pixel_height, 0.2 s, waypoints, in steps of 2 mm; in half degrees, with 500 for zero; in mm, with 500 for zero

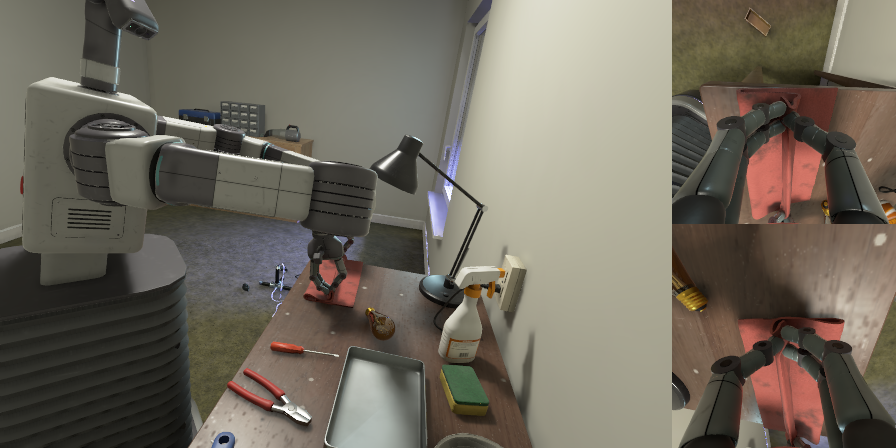R 27 495 841, 17 98 -4, -97 18 17, 0, tips 0 -9 144, 12 5 145, -12 5 146. L 58 495 1076, 17 99 -3, 97 -17 -18, 0, tips 0 8 145, 12 -6 146, -12 -5 146. Camera 1297, 3 35 94, 100 -9 0

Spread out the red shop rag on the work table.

R328286401t500527484i500481489m500477487 L339251401t500473483i500522488m500521488
